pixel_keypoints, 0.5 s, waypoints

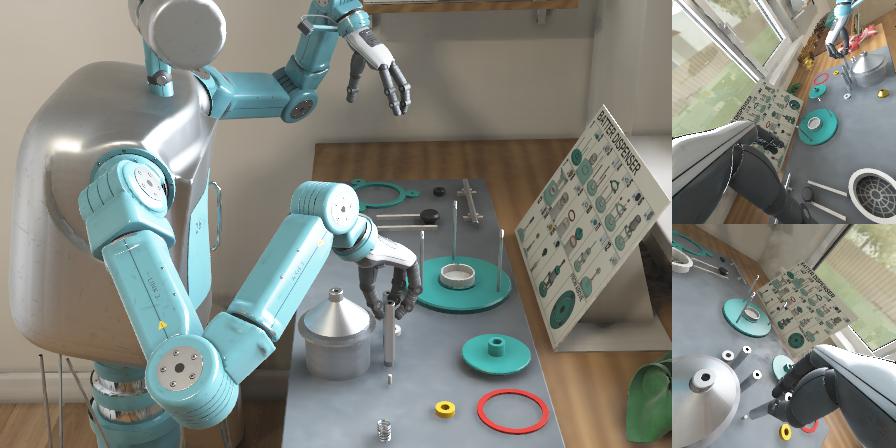R 75 122 1370, 3 89 45, 88 -23 42, 6, tips 16 34 124, 21 53 125, 4 58 126. L 73 -229 1785, 3 90 44, -75 -27 61, 96, tips 15 12 123, 21 -106 124, 4 -106 125. Base. Camera 865, -3 -89 -45

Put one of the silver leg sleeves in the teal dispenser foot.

R553408484547526485559520483t499503499i500500500m500496498 L536225500 B500500500
